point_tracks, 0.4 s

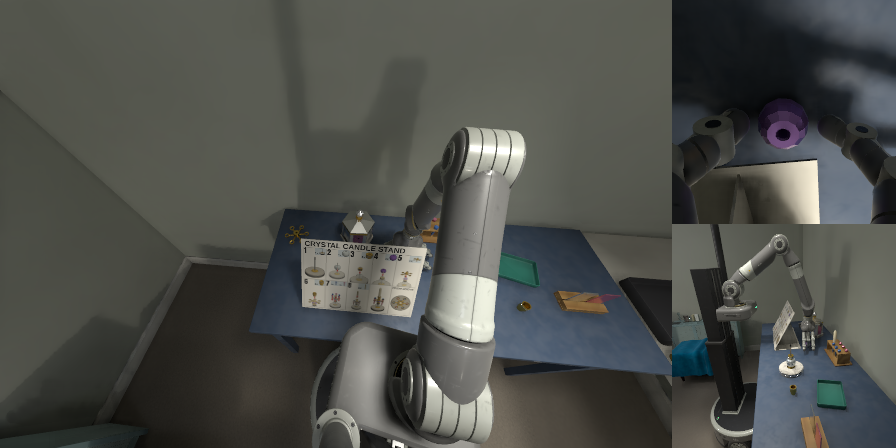R 281 141 983, 0 59 80, 97 20 -15, 55, tips 0 -40 176, 30 125 157, 0 38 179, -30 123 159. Base. Camera 905, 0 -60 -80
0: (405.8, 240.6, 0.887)
1: (390.3, 253.2, 0.989)
2: (407.6, 257.0, 0.978)
3: (0.000, -0.040, 0.176)
4: (0.030, 0.125, 0.157)
5: (0.000, 0.038, 0.179)
6: (-0.030, 0.123, 0.159)
base: (0.000, 0.000, 0.000)

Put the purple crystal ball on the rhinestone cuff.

0: (405.7, 240.9, 0.888)
1: (392.0, 253.9, 0.989)
2: (405.6, 256.9, 0.980)
3: (0.000, -0.032, 0.176)
5: (0.000, 0.028, 0.179)
6: (-0.030, 0.125, 0.157)
